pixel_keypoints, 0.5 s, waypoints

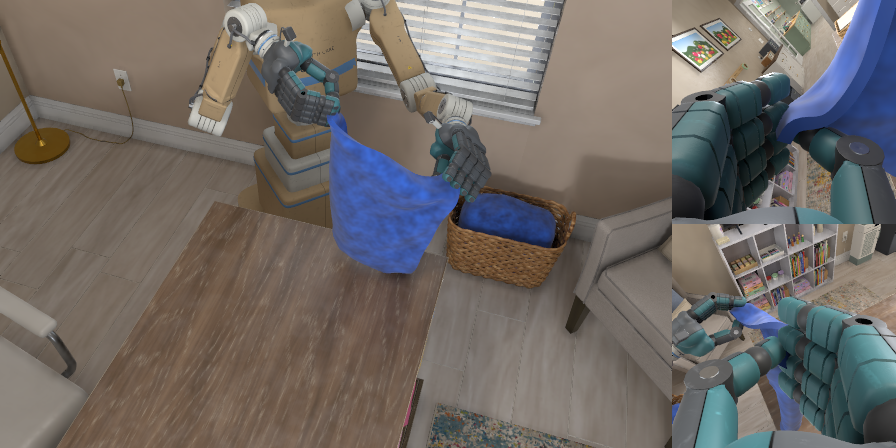R -18 -255 1401, 69 72 -8, -70 63 -34, 0, tips 0 -11 178, 43 5 183, 14 5 183, -14 5 183, -43 5 183. L 279 -92 1477, -10 75 -65, -71 41 57, 0, tips 0 13 180, 43 -5 183, 14 -5 183, -14 -5 183, -43 -5 183. Camera 2145, 0 -68 -73

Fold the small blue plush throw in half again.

R444273522484324519477330512t500521490i500491496m500490496r500490496l500491496 L616372491616428491622421490t500476487i500510495m500510495r500510495l500510495
